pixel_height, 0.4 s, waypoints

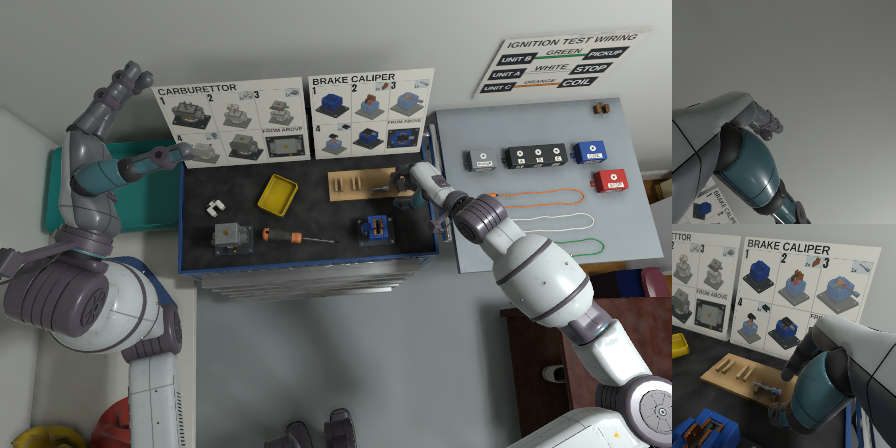R 156 1009 350, -50 87 5, -18 -17 97, 19, tips 22 30 153, 23 86 154, 9 54 93. L -225 467 264, 80 -17 57, 56 -14 -82, 119, tips 21 14 152, 30 -130 154, 6 -130 154. Base. Camera 1077, 0 97 25, 100 0 0

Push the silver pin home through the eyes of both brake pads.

R398185053482520515500t500500500i500500500m500500500 L154113610t500500500m500500500 B500500500
